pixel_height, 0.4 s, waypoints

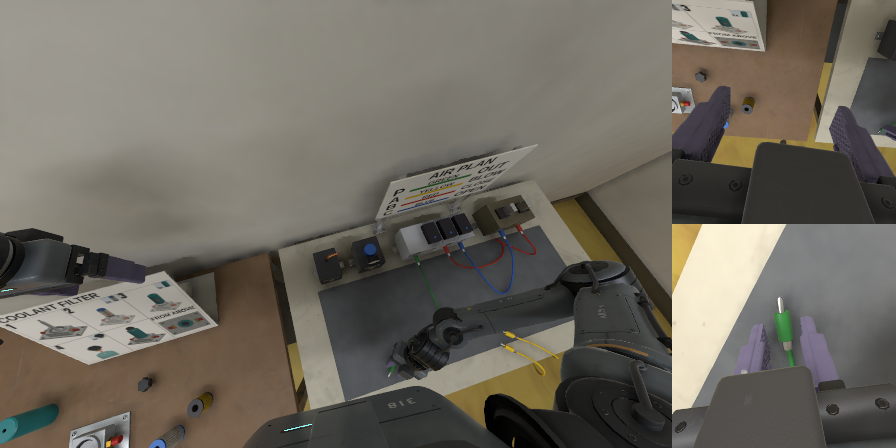R 188 825 -164, -23 91 -35, -83 0 56, 31. L -374 367 47, 0 100 0, 98 0 19, 94. Base. Head -11 69. Camera 857, 0 93 36, 100 0 0

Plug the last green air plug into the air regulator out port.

R393365016499501501500 L101279490 B500500500
